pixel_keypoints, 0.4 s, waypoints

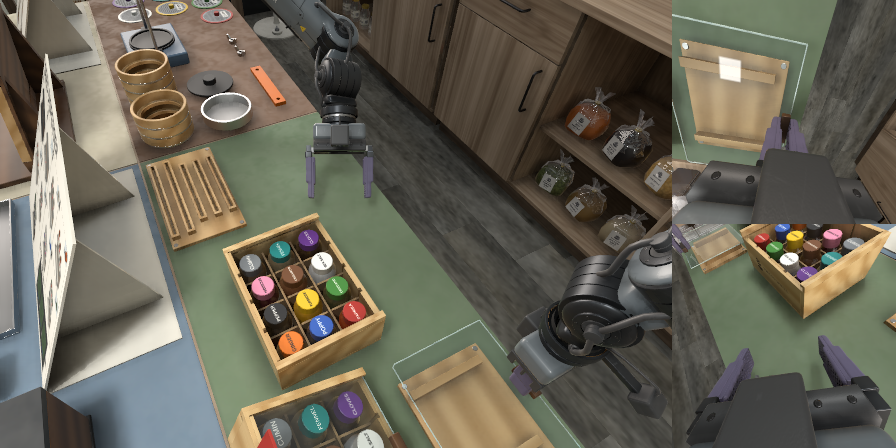R 7 -60 788, 1 100 0, -100 1 -3, 94. L 257 208 568, -2 64 77, 89 -34 30, 12. Base. Camera 1415, 1 -64 -77

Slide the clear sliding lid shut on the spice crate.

R502354500 L730611532699670525684683528 B500500500
